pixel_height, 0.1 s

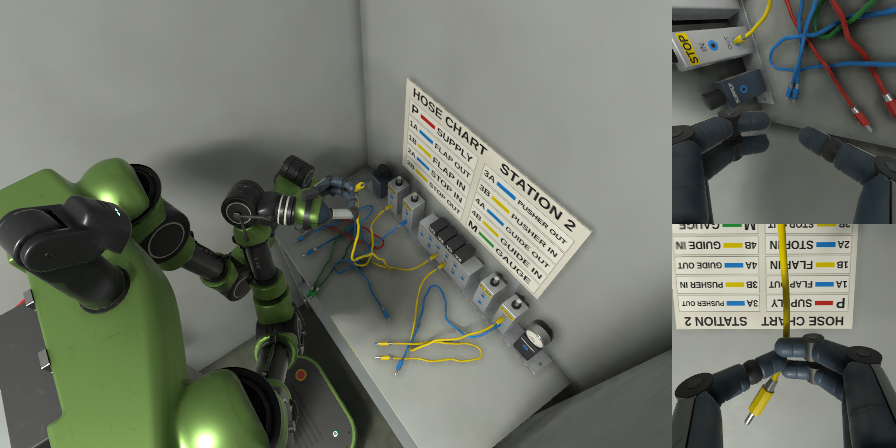R -31 735 531, 80 31 51, -56 9 82, 0, tips 0 -6 128, 12 1 129, -12 4 130. L -134 1126 811, 54 77 35, -79 60 -11, 23, tips 0 21 130, 12 -20 130, -12 -20 131. Base. Camera 1277, -8 85 52, 100 10 0

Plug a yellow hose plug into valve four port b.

R355191541500500500501t500506496i500497498m500494497 L328193150500500500501t500499500i500500500m500500500 B500500500
